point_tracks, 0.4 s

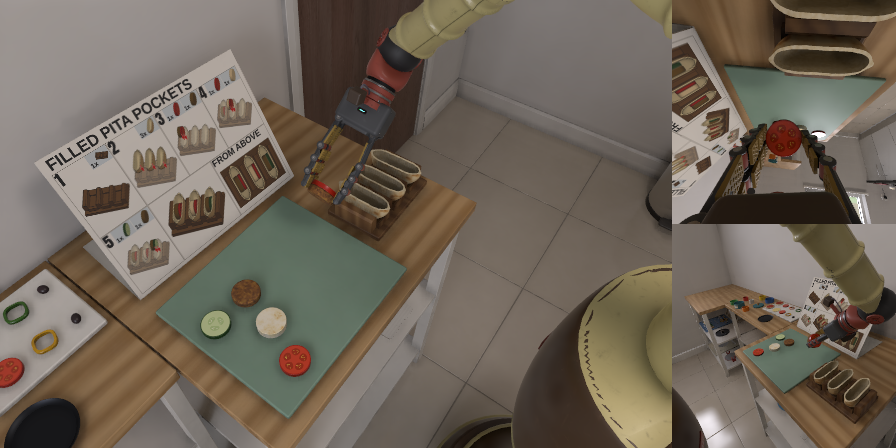R -18 -71 950, -48 86 17, 83 51 -24, 52. Camera 1635, 0 -63 -78
0: (356.5, 127.1, 0.929)
1: (309.5, 175.3, 0.959)
2: (341.1, 194.2, 0.942)

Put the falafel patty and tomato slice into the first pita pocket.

0: (388.4, 125.5, 0.986)
1: (340.0, 167.6, 0.984)
2: (367.5, 184.8, 0.969)
